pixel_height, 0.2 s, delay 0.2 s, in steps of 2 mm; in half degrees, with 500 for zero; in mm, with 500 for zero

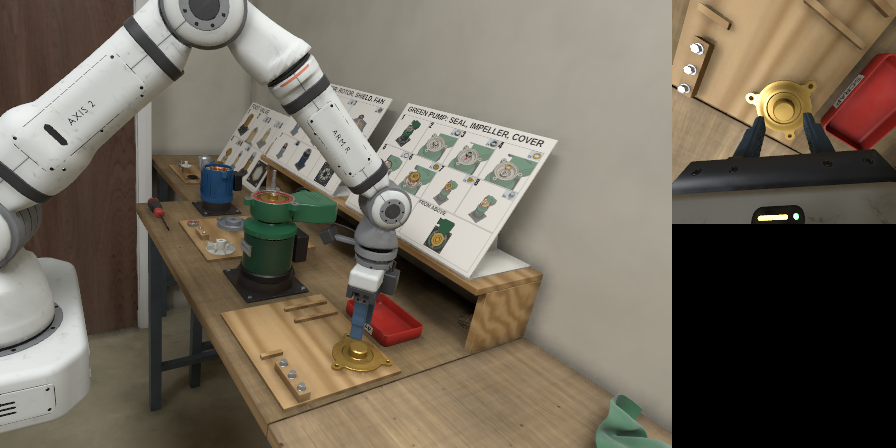R 105 437 696, -1 100 0, 34 1 94, 48. Camera 1292, 5 35 94, 99 -14 0

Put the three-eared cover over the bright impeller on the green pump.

R360334417499487500500
